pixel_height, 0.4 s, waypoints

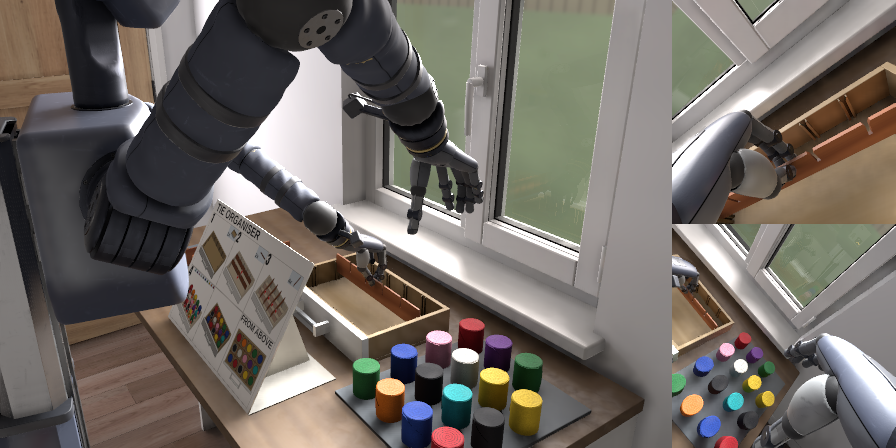R 142 346 874, 0 100 0, 63 0 77, 96, tips 15 -12 123, 21 106 124, 4 106 125, -13 107 122, -28 104 102. L 78 675 1300, 13 99 4, -82 13 -56, 0, tips 15 -41 123, 24 -52 125, 6 -53 124, -10 -43 56, -22 -42 51. Camera 753, -1 38 93, 100 2 0

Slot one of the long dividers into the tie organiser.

R433213408 L373283066501499501500t507464478i493523487m499519488r500500500l500500500
